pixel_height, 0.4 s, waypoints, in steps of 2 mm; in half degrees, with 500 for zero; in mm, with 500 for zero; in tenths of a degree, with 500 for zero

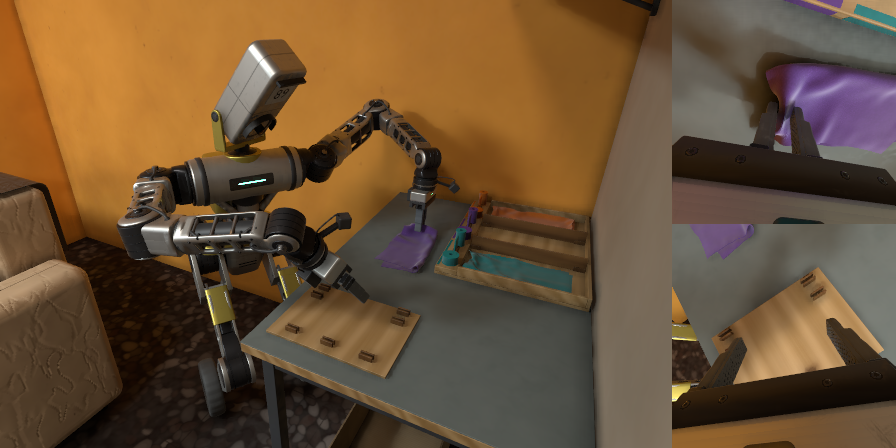R 13 471 693, 47 79 39, 64 0 -77, 100. L 250 554 1121, -4 100 -7, -47 -9 -88, 18. Base. Camera 1321, 0 44 90, 100 1 0

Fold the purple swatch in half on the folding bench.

L423220387 B500500500
